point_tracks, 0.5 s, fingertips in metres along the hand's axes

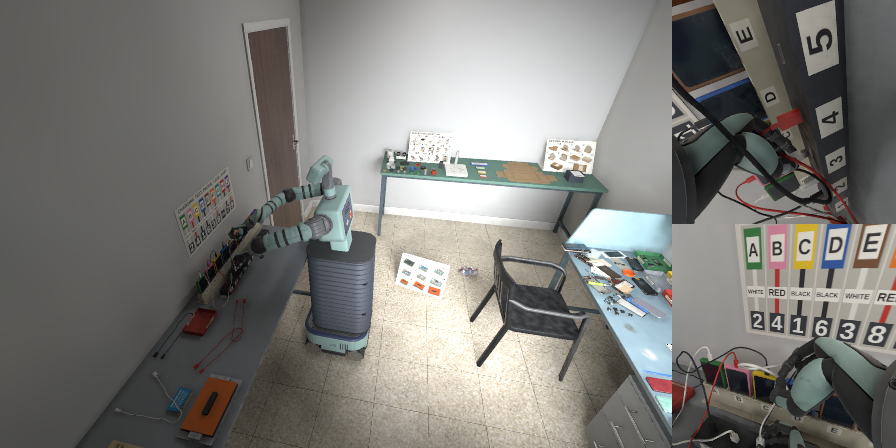R -588 94 1897, -28 95 -16, -96 -26 15, 0, tips 15 32 90, 17 44 92, 5 37 55. L -597 260 1971, -29 85 -44, 95 19 -25, 2, tips 13 -31 104, 19 -45 105, 3 -47 105. Base. Camera 2147, -1 -83 -55
0: (239.2, 219.7, 1.917)
1: (234.0, 239.9, 1.896)
2: (230.8, 239.0, 1.899)
3 thumb: (0.015, 0.032, 0.090)
4 index: (0.017, 0.044, 0.092)
5 middle: (0.005, 0.037, 0.055)
10: (243.0, 248.8, 2.024)
11: (236.4, 267.0, 1.968)
12: (233.1, 266.2, 1.974)
13 thumb: (0.013, -0.031, 0.104)
14 index: (0.019, -0.045, 0.105)
15 middle: (0.003, -0.047, 0.105)
base: (0.000, 0.000, 0.000)

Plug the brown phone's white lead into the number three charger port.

3 thumb: (0.016, 0.036, 0.089)
4 index: (0.017, 0.040, 0.090)
5 middle: (0.005, 0.037, 0.054)
10: (243.3, 250.0, 2.027)
11: (236.3, 268.0, 1.970)
12: (233.3, 267.2, 1.975)
13 thumb: (0.017, -0.062, 0.088)
14 index: (0.016, -0.024, 0.094)
15 middle: (0.004, -0.036, 0.099)
